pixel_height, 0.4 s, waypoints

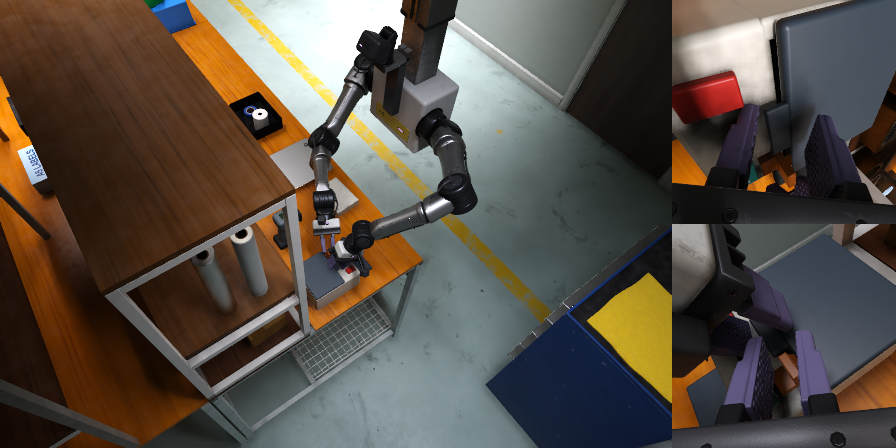R -15 1428 812, 10 46 -88, -99 0 -12, 20. L 15 1449 766, -48 86 -16, -81 -51 -28, 38. Base. Camera 1566, 1 84 54, 100 -1 0

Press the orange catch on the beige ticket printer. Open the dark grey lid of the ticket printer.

R329247139500500500499 L335262125499500502499 B500500500
